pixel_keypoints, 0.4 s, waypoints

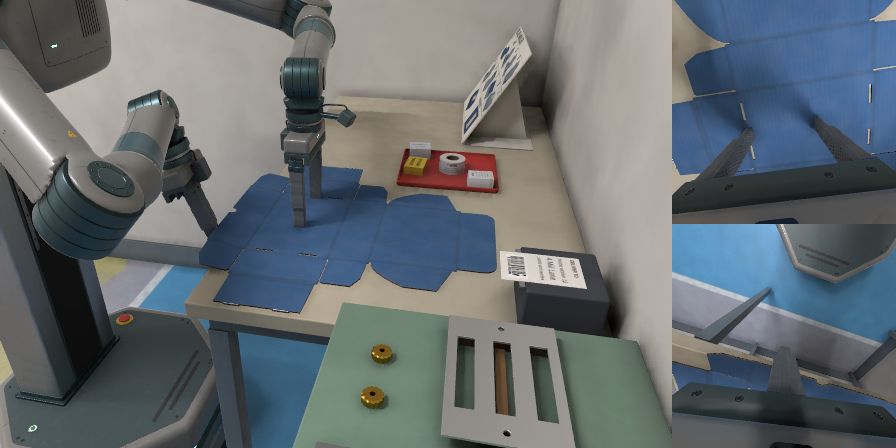R -229 30 1053, 34 85 40, 6 -45 89, 0. L -56 -36 1105, 1 87 50, -22 49 -85, 111. Base. Camera 1313, -1 -87 -50

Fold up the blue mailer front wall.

R351413482378503480381493485 L469393502462500500480453504 B500500500
